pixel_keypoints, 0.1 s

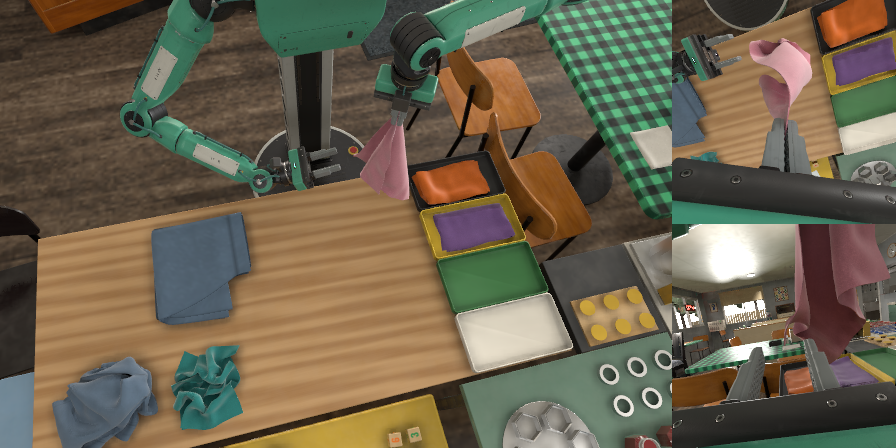R -5 -177 1258, 96 -25 -14, 17 90 -40, 42. L 130 -222 960, -3 41 91, 96 26 -9, 2. Base. Camera 1293, 3 -41 -91

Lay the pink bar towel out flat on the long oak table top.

R462417498 L570282500566343500553339500 B500500500
